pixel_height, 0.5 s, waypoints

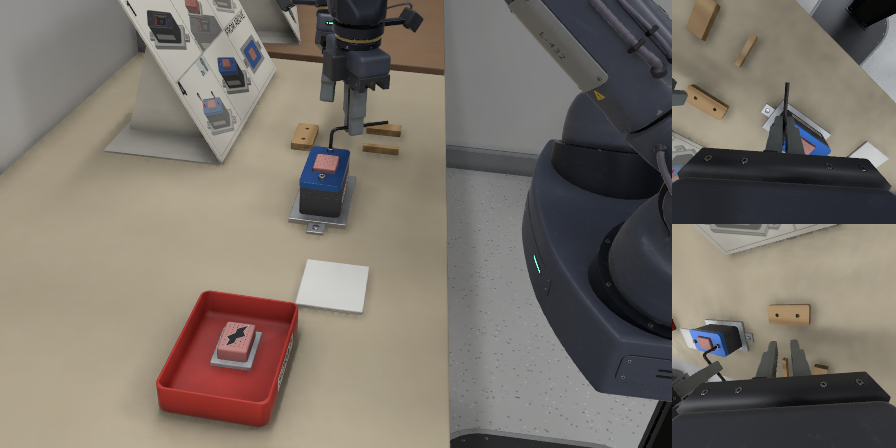R 12 444 1076, -5 91 -42, 10 42 90, 18. L 51 425 920, 3 100 0, 42 -1 -91, 4. Base. Camera 521, 3 54 84, 100 -6 0

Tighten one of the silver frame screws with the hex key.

R327093077 L355125097500515500496 B500500500
